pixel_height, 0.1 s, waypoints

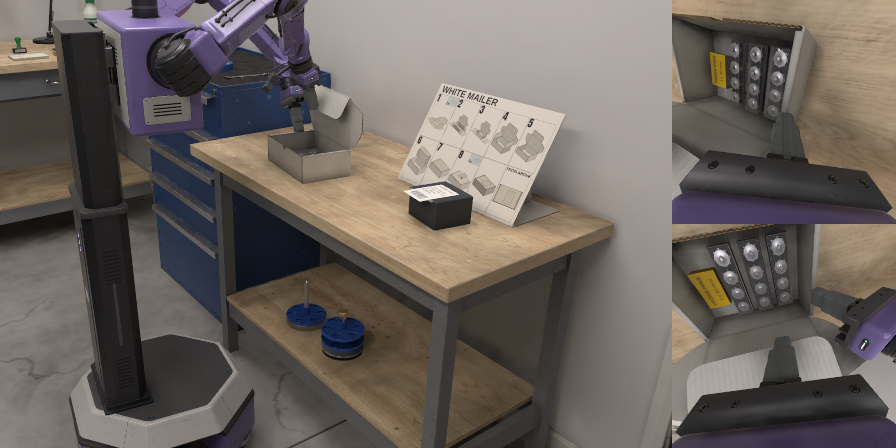R -58 484 1991, 25 91 32, -52 -15 84, 0. L -105 578 2067, 20 91 -36, -44 41 80, 0. Base. Camera 670, 1 40 92, 100 -2 0

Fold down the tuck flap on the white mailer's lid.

R313104183500500500500 L298129084501500501500 B500500500
